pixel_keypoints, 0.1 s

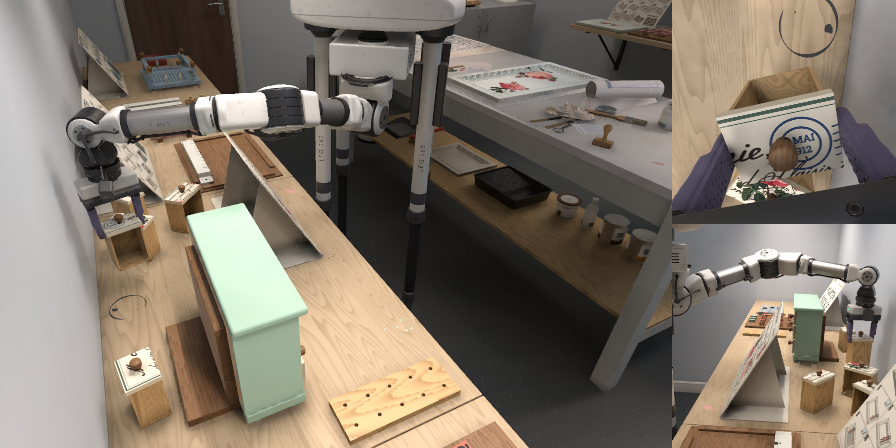R -468 3 997, 1 83 55, -77 35 -53, 74. Base. Camera 718, 0 -83 -55

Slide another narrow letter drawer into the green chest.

R270422495305486492265506497 B500500500
